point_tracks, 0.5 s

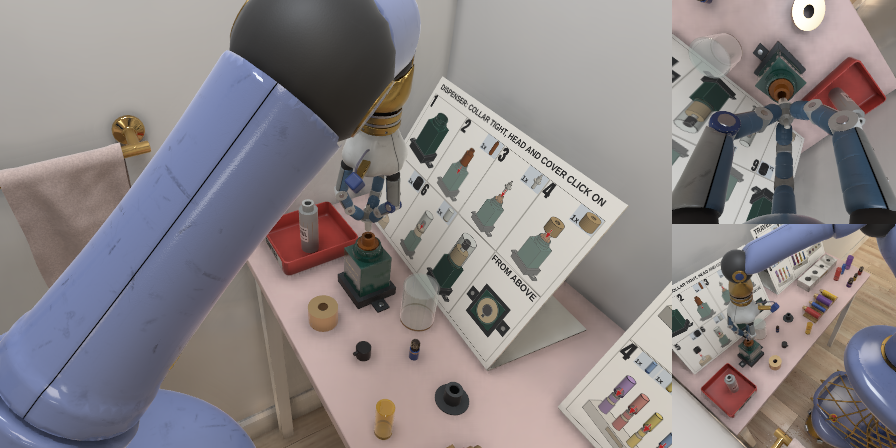R 51 -21 757, -3 74 67, -64 -53 56, 12, tips 0 -11 146, 14 7 147, -13 8 147. Base. Camera 641, -1 -77 -64
0: (375.0, 142.2, 0.676)
1: (375.7, 214.4, 0.748)
2: (361.5, 203.6, 0.766)
3: (0.000, -0.011, 0.146)
4: (0.014, 0.007, 0.147)
5: (-0.013, 0.008, 0.147)
base: (0.000, 0.000, 0.000)

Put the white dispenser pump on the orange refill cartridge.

0: (379.7, 151.1, 0.675)
1: (374.3, 218.5, 0.754)
2: (365.5, 211.2, 0.765)
3: (0.000, -0.008, 0.144)
4: (0.006, 0.003, 0.143)
5: (-0.005, 0.004, 0.143)
